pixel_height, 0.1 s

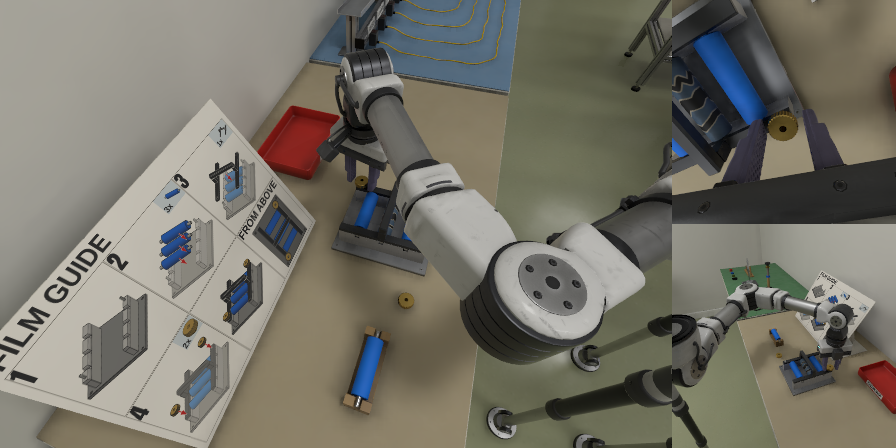R 32 506 452, 0 100 0, -83 0 55, 37. Base. Camera 576, -3 82 56, 100 4 0

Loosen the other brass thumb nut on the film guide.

R361179069499553499500 B500500500
